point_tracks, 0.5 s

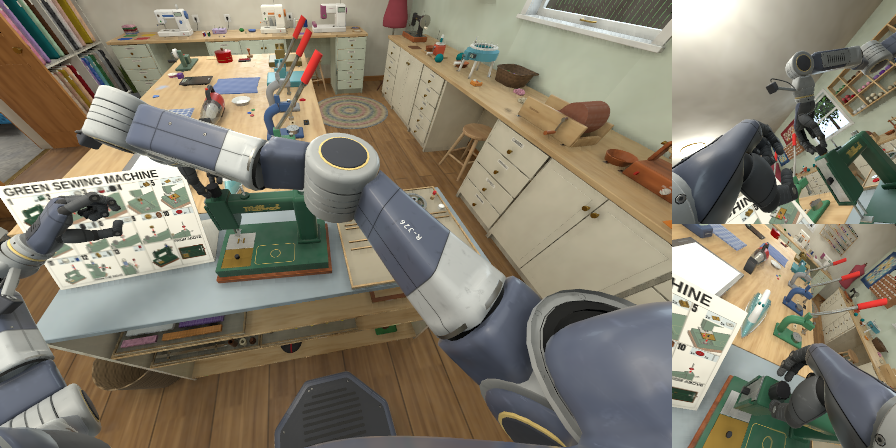R -299 -91 535, 0 64 77, 3 -77 64, 35, tips 15 22 124, 24 72 125, 6 72 125, -10 39 65, -21 39 58. L -450 -21 476, 68 -20 71, -29 81 51, 12, tips 17 -28 106, 17 -66 108, 6 -43 74, -10 -40 66, -21 -39 59. Base. Head -11 50. Camera 624, 0 -64 -76
0: (184.1, 138.0, 0.444)
1: (205.4, 192.7, 0.518)
2: (214.3, 177.5, 0.553)
3: (0.015, 0.022, 0.124)
4: (0.024, 0.072, 0.125)
5: (0.006, 0.072, 0.125)
6: (-0.010, 0.039, 0.065)
7: (-0.021, 0.039, 0.058)
10: (30.6, 224.8, 0.391)
11: (124.5, 219.2, 0.484)
12: (121.6, 206.8, 0.468)
13: (0.017, -0.028, 0.106)
14: (0.017, -0.066, 0.108)
15: (0.006, -0.043, 0.074)
16: (-0.010, -0.040, 0.066)
17: (-0.021, -0.039, 0.059)
base: (0.000, 0.000, 0.000)
head: (-0.200, 0.869)

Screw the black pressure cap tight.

0: (183.8, 137.7, 0.443)
1: (209.8, 192.1, 0.518)
2: (209.7, 177.7, 0.552)
3: (0.015, 0.021, 0.124)
6: (-0.010, 0.040, 0.066)
7: (-0.021, 0.039, 0.059)
10: (30.7, 224.7, 0.391)
11: (124.6, 219.2, 0.484)
12: (121.8, 206.7, 0.468)
15: (0.006, -0.044, 0.073)
